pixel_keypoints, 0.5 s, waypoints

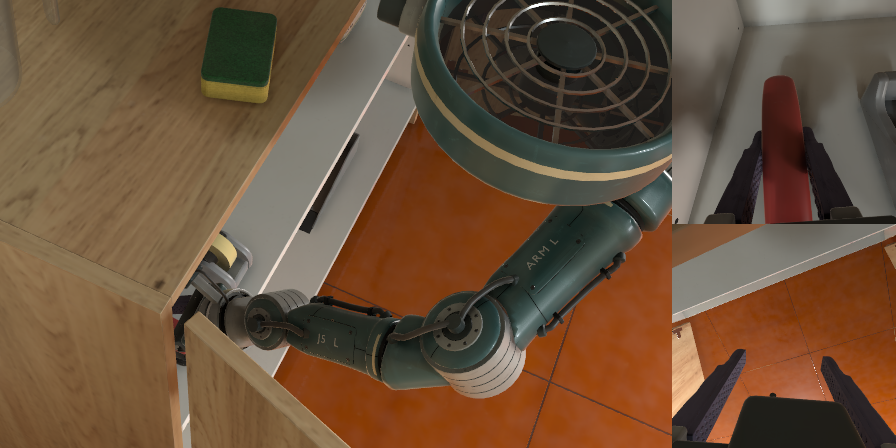R 147 -243 1154, -11 61 78, 75 -47 47, 80. L -240 120 1124, -79 9 61, 34 -76 55, 35. Camera 1056, 11 -55 -83

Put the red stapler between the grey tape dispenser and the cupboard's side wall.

R639110500 L371649505304641496297663513
